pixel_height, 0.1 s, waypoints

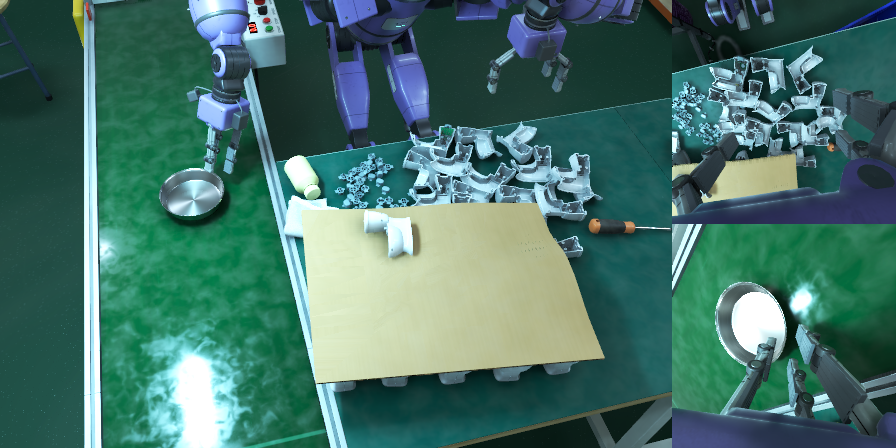R -273 1120 1096, -22 93 -31, 55 38 75, 25. L 419 933 1153, 0 100 0, 97 0 23, 128. Camera 1185, 1 78 63, 100 -1 0

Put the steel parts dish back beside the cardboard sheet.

R213169044500500500500 L520086251500500500500
